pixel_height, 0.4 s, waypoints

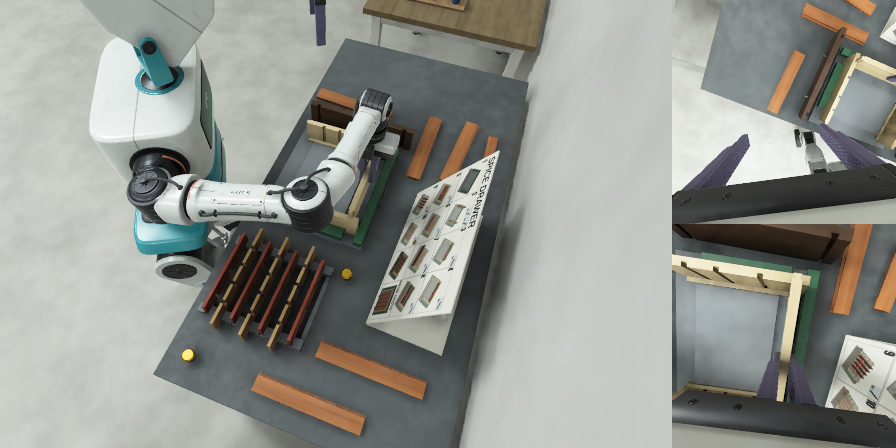R 87 930 698, 0 100 1, 94 1 -35, 14. L -50 727 1061, 0 100 0, 16 0 -99, 128. Base. Camera 1021, 0 86 51, 100 0 0

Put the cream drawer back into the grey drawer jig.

R366177080500500500486 L317024294 B500500500
